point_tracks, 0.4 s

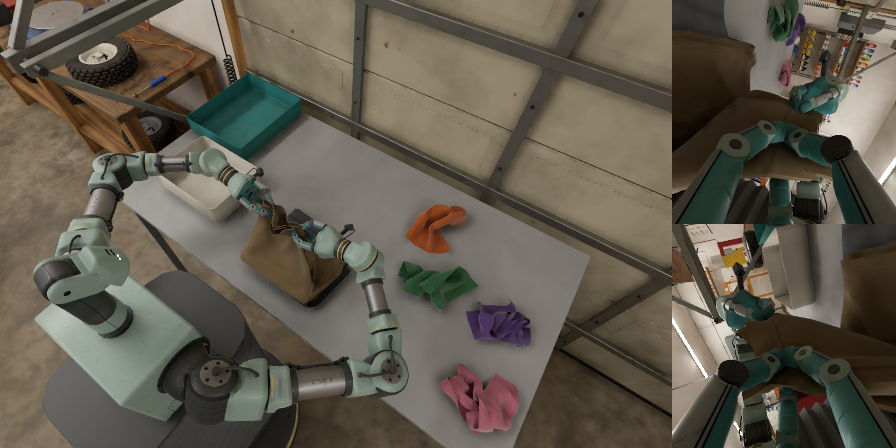R -106 19 1113, -78 -31 54, -24 95 21, 1, tips 0 -5 148, 6 2 147, -10 11 147. L -200 -48 1158, 79 60 -8, 55 -77 -34, 0, tips 0 5 147, 6 1 147, -8 -11 149. Base. Camera 1959, 0 -56 -83
0: (330.7, 243.4, 1.048)
1: (299.8, 226.0, 1.111)
2: (298.3, 232.7, 1.115)
3: (0.000, -0.005, 0.148)
4: (0.006, 0.002, 0.147)
5: (-0.010, 0.011, 0.147)
10: (239.5, 184.0, 1.168)
11: (271.4, 204.7, 1.155)
12: (268.1, 209.9, 1.162)
13: (0.000, 0.005, 0.147)
14: (0.006, 0.001, 0.147)
15: (-0.008, -0.011, 0.149)
base: (0.000, 0.000, 0.000)

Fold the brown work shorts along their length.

0: (335.7, 238.3, 1.067)
1: (306.3, 222.9, 1.137)
2: (303.8, 229.1, 1.136)
3: (0.000, 0.008, 0.140)
4: (-0.009, -0.005, 0.138)
5: (0.003, -0.002, 0.139)
10: (246.6, 180.6, 1.189)
11: (278.2, 201.7, 1.182)
12: (273.9, 207.1, 1.184)
13: (0.000, -0.007, 0.141)
14: (-0.009, 0.005, 0.138)
15: (0.009, 0.005, 0.138)
